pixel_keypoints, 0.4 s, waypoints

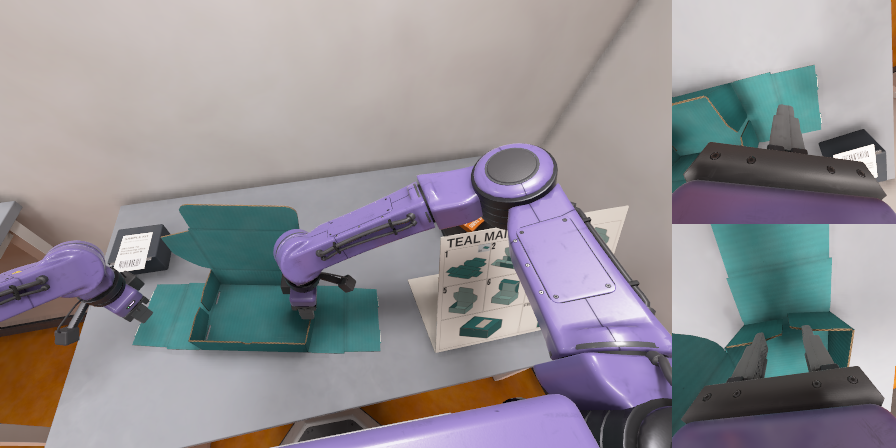R -63 179 679, 0 60 80, -1 80 -60, 50. L -418 196 643, 1 60 80, -90 -34 27, 0. Base. Head -9 53. Camera 739, 0 -60 -80

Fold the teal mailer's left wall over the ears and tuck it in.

R468581511474593512471640506 L257590612285622592294622600 B500500500
